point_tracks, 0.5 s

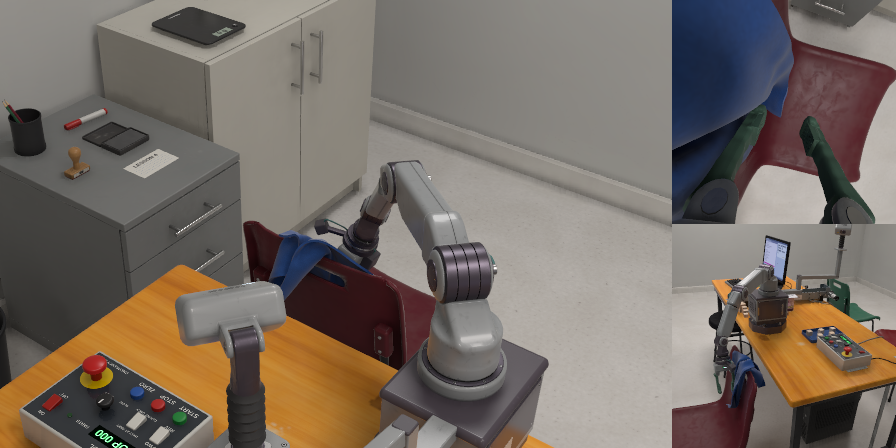R 10 118 1965, -29 66 69, 57 -46 68, 44. Camera 1892, 3 -82 -57
0: (358.4, 242.6, 1.882)
1: (331.1, 288.3, 1.943)
2: (348.9, 272.8, 1.986)

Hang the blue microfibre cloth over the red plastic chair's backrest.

0: (363.5, 234.2, 1.874)
1: (335.9, 280.5, 1.935)
2: (353.9, 264.9, 1.979)
